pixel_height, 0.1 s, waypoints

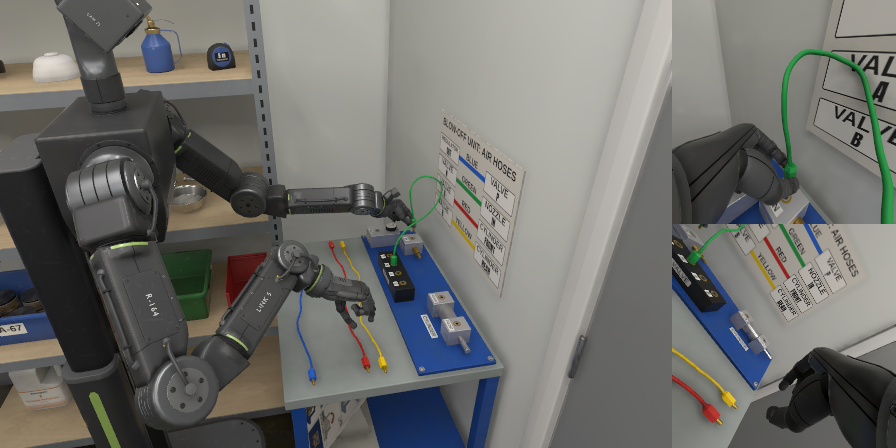R 34 626 694, 29 94 -19, 94 -24 22, 13, tips 12 21 105, 13 57 105, 5 37 62, -8 34 55, -18 33 50. L 203 662 1143, 70 70 -13, -18 0 -98, 4, tips 13 -27 104, 14 -49 105, 5 -38 52, -8 -36 47, -18 -35 43. Base. Camera 767, -1 50 87, 100 3 0

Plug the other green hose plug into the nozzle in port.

R361319142500500499501t499499500i500500500m500500500l500500500 L411223101500501500496t501491498i501509497m500500500r500500500l501501501 B501500500
